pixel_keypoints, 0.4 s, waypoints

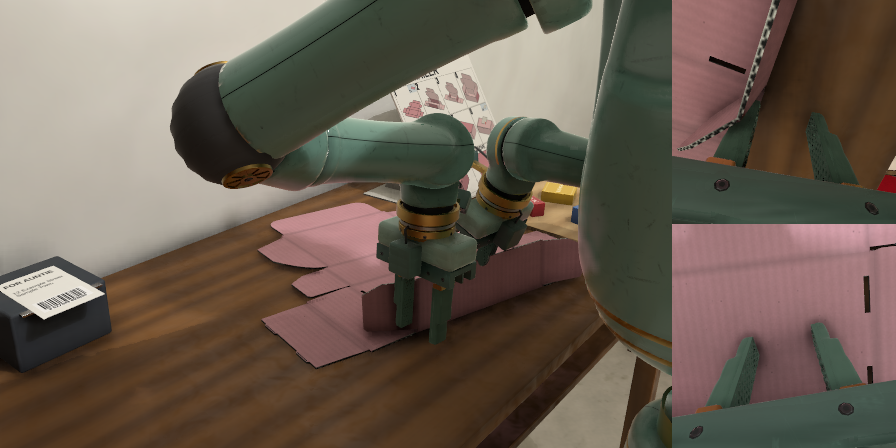R 186 64 1007, -23 76 61, 76 -25 60, 47. L 101 119 841, -1 93 37, 67 28 -69, 42. Base. Camera 463, 0 -92 -38

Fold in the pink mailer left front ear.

R660467503612576500645554503 L582511492594665494558637491 B500500499
